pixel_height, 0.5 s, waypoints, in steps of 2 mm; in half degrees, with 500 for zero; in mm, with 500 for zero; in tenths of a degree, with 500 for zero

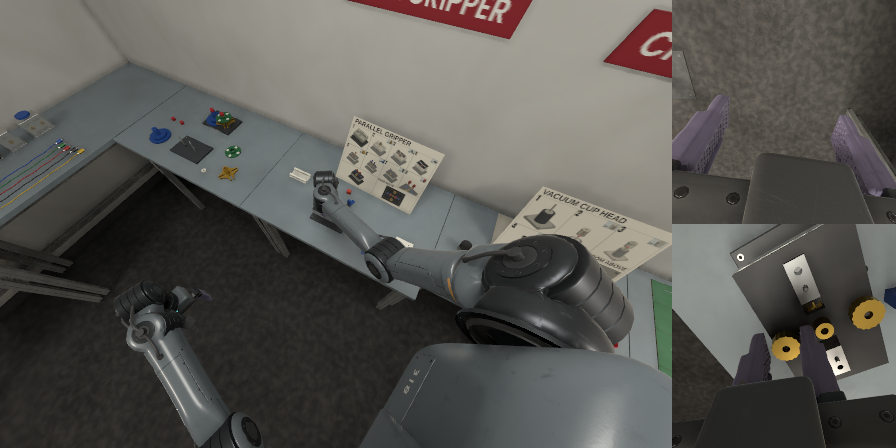R -39 831 483, 0 100 0, 70 0 71, 29. L -440 736 74, 0 100 0, 64 0 77, 94. Base. Camera 1792, 0 89 45, 100 0 0

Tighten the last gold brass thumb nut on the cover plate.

R326210481500371500500 L192310529 B500500500
